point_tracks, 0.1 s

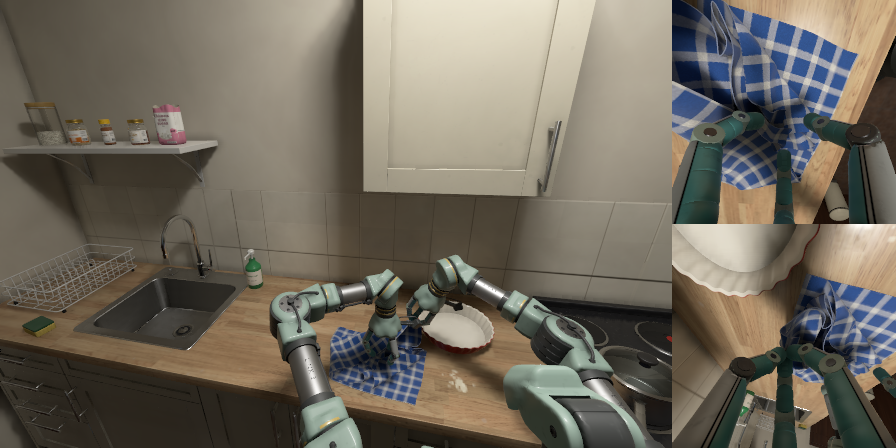R 257 305 992, -28 73 62, -65 33 -69, 0, tips 0 -6 148, 10 6 148, -4 4 148. L 147 392 922, 3 93 36, 40 32 -86, 50, tips 0 33 147, 29 -16 146, -29 -16 147. Camera 786, -3 -93 -37
0: (430.9, 294.8, 0.917)
1: (414.9, 314.6, 0.998)
2: (412.0, 318.0, 0.985)
3: (0.000, -0.006, 0.148)
4: (0.010, 0.006, 0.148)
5: (-0.004, 0.004, 0.148)
10: (384.2, 319.7, 0.878)
11: (389.6, 360.0, 0.892)
12: (377.2, 344.2, 0.952)
13: (0.000, 0.033, 0.147)
14: (0.029, -0.016, 0.146)
15: (-0.029, -0.016, 0.147)

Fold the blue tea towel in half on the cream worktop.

0: (430.8, 294.8, 0.917)
1: (415.5, 313.9, 1.002)
2: (411.2, 318.8, 0.981)
3: (0.000, 0.011, 0.138)
4: (-0.010, -0.006, 0.136)
5: (0.014, -0.008, 0.134)
10: (400.7, 332.6, 0.835)
11: (406.2, 374.9, 0.847)
12: (392.1, 357.4, 0.908)
15: (-0.029, -0.017, 0.147)
